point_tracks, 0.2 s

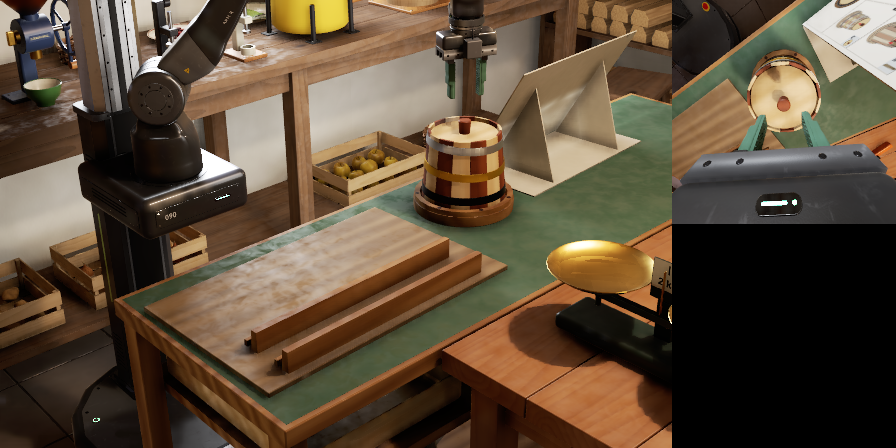R 259 -268 2019, 4 90 44, 97 -15 20, 50. Base. Camera 936, -4 -89 -45
0: (465.4, 30.4, 1.966)
1: (448.1, 91.2, 2.012)
2: (480.8, 87.0, 2.026)
base: (0.000, 0.000, 0.000)

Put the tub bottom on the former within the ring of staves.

0: (465.8, 16.1, 1.954)
1: (448.3, 77.7, 2.000)
2: (481.2, 73.6, 2.014)
